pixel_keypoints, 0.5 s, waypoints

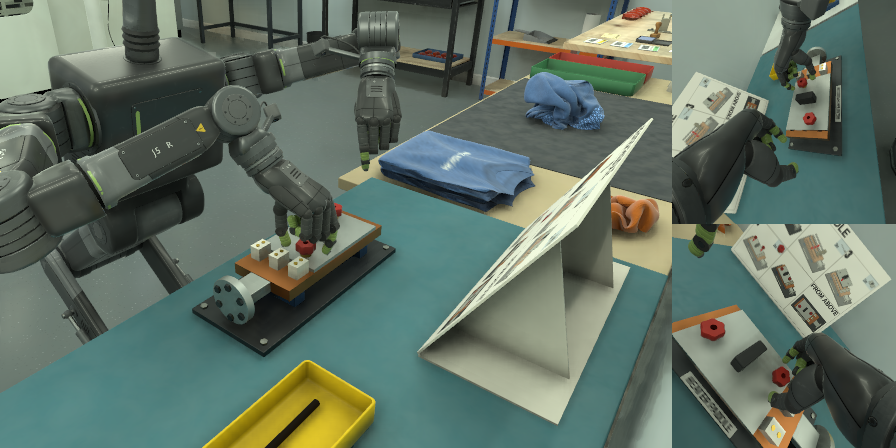R -46 29 818, -2 86 50, 95 17 -25, 32, tips 15 14 125, 15 80 126, 6 43 74, -10 40 66, -22 39 60. L 52 -119 948, -2 86 50, 4 -50 86, 22, tips 15 -21 125, 15 -73 125, 6 -43 74, -9 -40 66, -22 -39 59. Base. Camera 1375, 2 -86 -50

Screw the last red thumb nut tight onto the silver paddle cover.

R468424499458527497479533502t500513500i500487500m500500499r500500500l500500500 L532300500528393497528405502t500500500i500501500m500500500r500500500l500500499 B500500500
